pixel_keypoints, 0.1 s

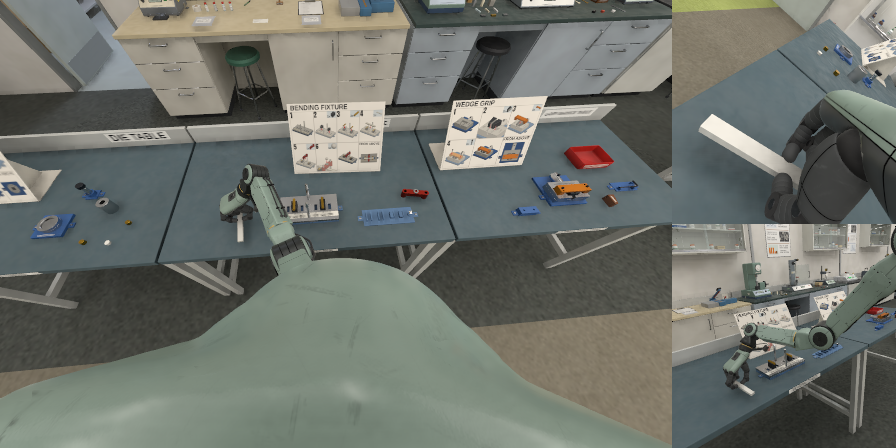R -398 -15 932, -4 51 86, -98 14 -13, 6, tips 22 37 128, 24 71 130, 8 54 76, -14 51 67. Camera 834, 0 -50 -87

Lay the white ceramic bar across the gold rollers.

R394467496406492496403493498t501510496i502490495m500499501r500500500
